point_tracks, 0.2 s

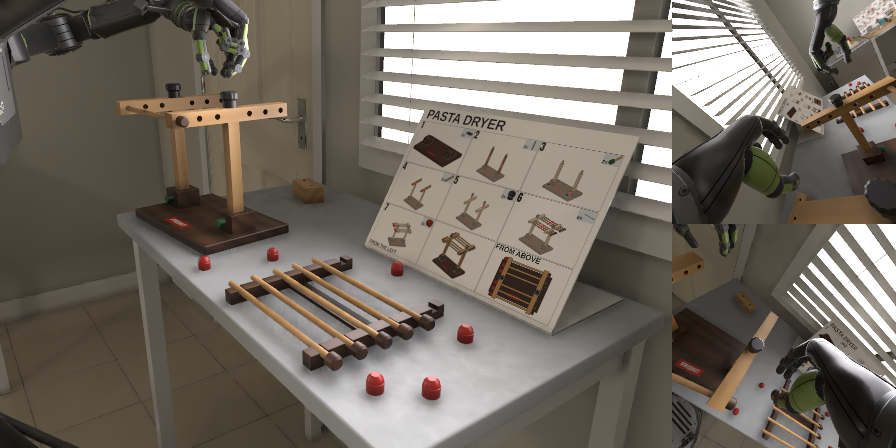R -205 -269 955, -11 97 22, 77 -6 64, 23, tips 15 28 125, 23 65 126, 6 65 126, -10 40 66, -22 39 60. L -252 -355 1225, 35 93 8, -76 23 61, 46, tips 15 -16 124, 23 -77 125, 6 -77 125, -10 -40 66, -21 -39 59. Base. Camera 401, 0 -95 -33
0: (220.4, -7.0, 0.928)
1: (204.8, 65.4, 0.941)
2: (227.3, 68.3, 0.968)
3: (0.015, 0.028, 0.125)
4: (0.023, 0.065, 0.126)
5: (0.006, 0.065, 0.126)
6: (-0.010, 0.040, 0.066)
7: (-0.022, 0.039, 0.060)
10: (201.3, 10.2, 1.216)
11: (211.9, 68.5, 1.245)
12: (230.8, 56.2, 1.205)
13: (0.015, -0.016, 0.124)
14: (0.023, -0.077, 0.125)
15: (0.006, -0.077, 0.125)
16: (-0.010, -0.040, 0.066)
17: (-0.021, -0.039, 0.059)
base: (0.000, 0.000, 0.000)

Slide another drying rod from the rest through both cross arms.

0: (241.7, -1.3, 0.898)
1: (226.4, 73.8, 0.913)
2: (249.3, 76.0, 0.940)
4: (0.023, 0.066, 0.126)
5: (0.006, 0.065, 0.125)
7: (-0.021, 0.039, 0.060)
10: (201.4, 10.2, 1.216)
11: (212.0, 68.5, 1.246)
12: (230.9, 56.3, 1.205)
13: (0.015, -0.017, 0.124)
14: (0.023, -0.078, 0.125)
17: (-0.021, -0.040, 0.058)
